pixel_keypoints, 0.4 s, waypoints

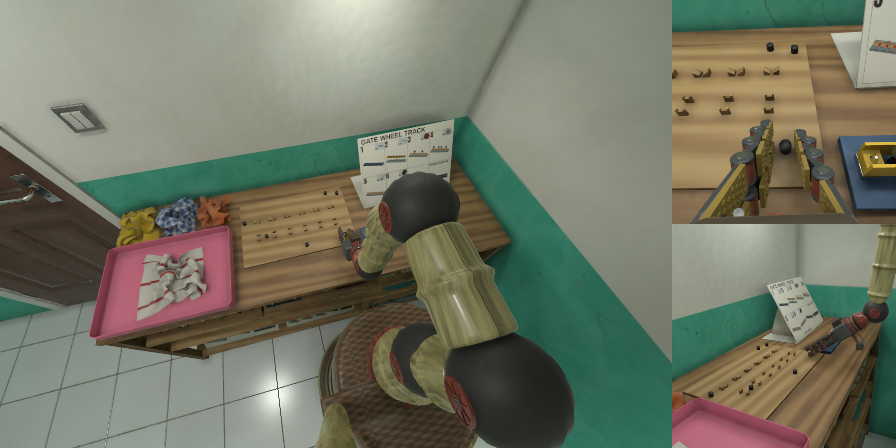R 39 37 1017, -22 -32 92, 96 -23 15, 23. Base. Camera 931, 0 -52 -85

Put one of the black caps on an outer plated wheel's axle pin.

R517530505 B500500500
